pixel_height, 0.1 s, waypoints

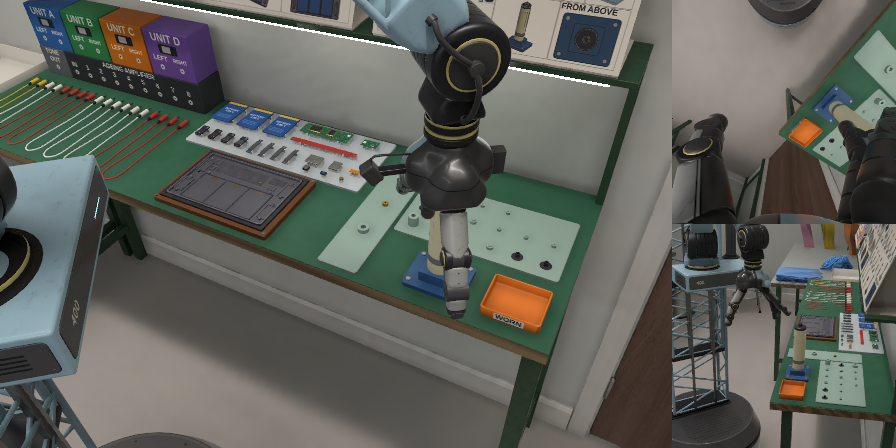R 106 536 551, 0 100 0, -7 0 100, 152, tips 0 -90 176, 30 124 158, 0 88 178, -30 124 158. Base. Camera 773, -4 66 75, 100 6 0

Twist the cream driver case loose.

R441226247500578500473t500515499i500502499m500483499r500502499 B501500500
